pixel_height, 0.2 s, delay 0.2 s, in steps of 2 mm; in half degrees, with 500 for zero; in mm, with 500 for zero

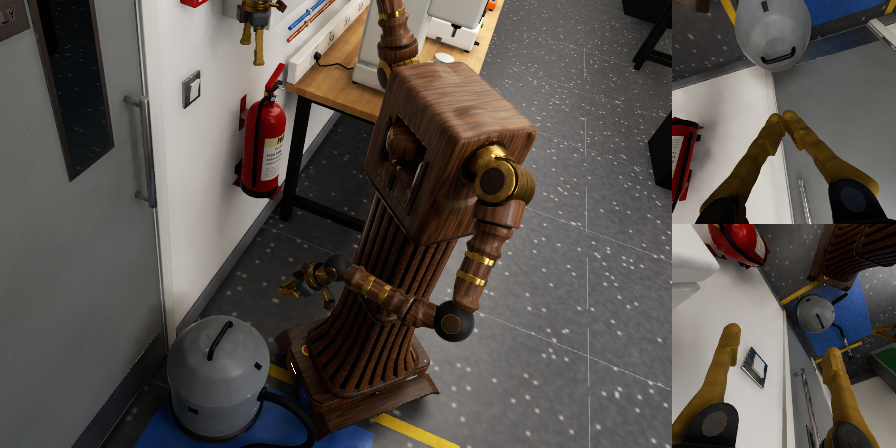R -104 692 1336, 0 100 0, 42 0 -91, 100. L 70 1116 856, -54 82 20, -35 0 -94, 0. Camera 1966, 13 69 71, 98 -18 0

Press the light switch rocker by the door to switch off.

R249054632500504508460 L284290425
